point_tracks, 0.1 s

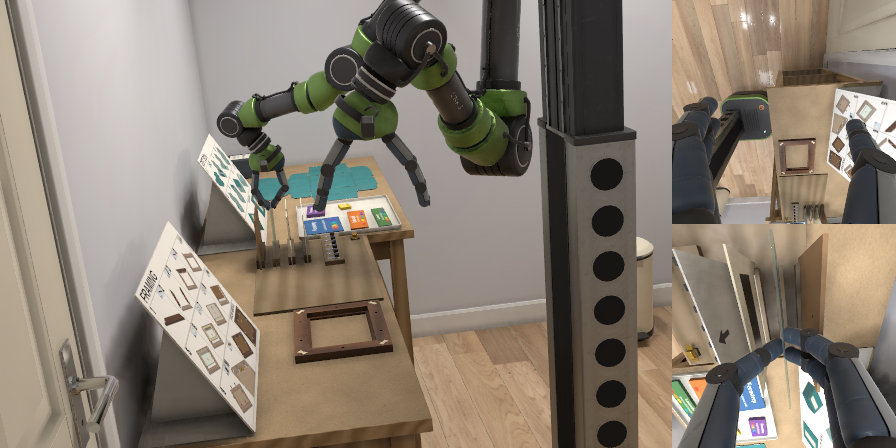R -169 -54 2204, 6 96 28, -100 8 -5, 0, tips 0 -8 144, 12 6 146, -12 6 146. L 51 -37 1215, 9 96 26, -99 6 10, 126, tips 0 75 145, 12 -74 147, -12 -74 147. Base. Camera 1502, -11 -95 -28
0: (265.5, 156.5, 2.171)
1: (273.3, 201.8, 2.205)
2: (265.5, 202.4, 2.204)
3: (0.000, -0.008, 0.144)
4: (0.012, 0.006, 0.146)
5: (-0.012, 0.006, 0.146)
10: (364.0, 113.0, 1.184)
11: (319.7, 200.2, 1.223)
12: (422.1, 193.6, 1.208)
13: (0.000, 0.075, 0.145)
14: (0.012, -0.074, 0.147)
15: (-0.012, -0.074, 0.147)
base: (0.000, 0.000, 0.000)

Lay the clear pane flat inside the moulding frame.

0: (266.0, 153.7, 2.169)
1: (273.2, 199.1, 2.203)
2: (265.5, 199.6, 2.202)
3: (0.000, 0.005, 0.138)
4: (0.012, -0.003, 0.141)
5: (-0.012, -0.004, 0.142)
10: (363.9, 113.1, 1.184)
11: (319.6, 200.3, 1.223)
12: (422.0, 193.6, 1.208)
